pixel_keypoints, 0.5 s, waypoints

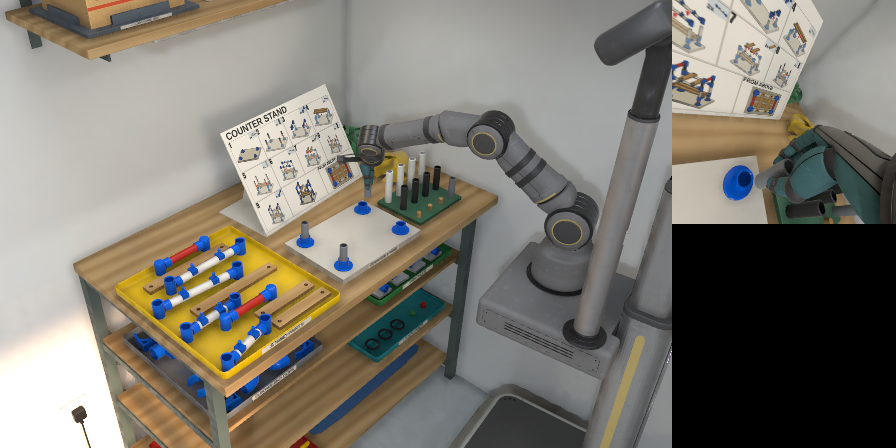R 86 -111 1912, 1 83 56, 10 -56 82, 12, tips 12 27 104, 18 52 105, 4 52 105. Base. Camera 1097, 0 -82 -57

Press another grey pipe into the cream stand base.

R526388503525449506526443501t501512496i500492497m500496498
